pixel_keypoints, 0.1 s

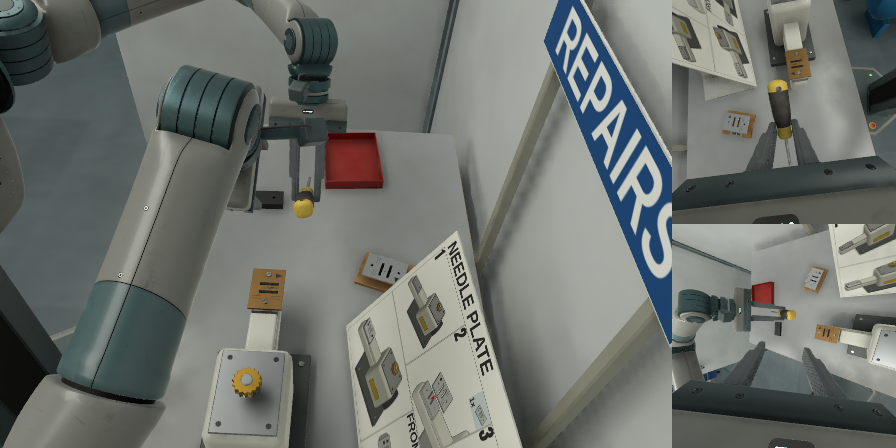R -107 -66 715, 0 10 100, -10 99 -10, 69. L -53 -55 970, -5 91 41, -100 -5 -1, 27. Base. Camera 870, 4 -66 -75

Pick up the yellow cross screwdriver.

R419404537433371524429464539 L463333485454438470466439470 B500500500
